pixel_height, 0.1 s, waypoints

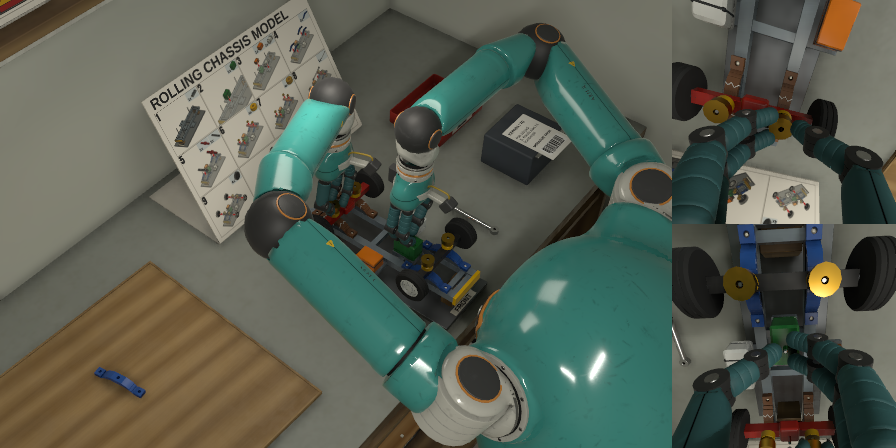R 112 1204 1072, -1 100 0, -62 0 -79, 4, tips 0 -10 145, 12 10 147, -12 10 147. L -17 1195 1132, 0 100 0, -44 0 -90, 12, tips 0 15 145, 12 -13 146, -12 -15 146. Base. Camera 1315, -1 74 67, 100 1 0

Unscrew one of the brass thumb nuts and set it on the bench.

R409235098500499499511t500493503i500505502m500501501 L332199126500503500501t500502500i500498500m500498500 B500500500
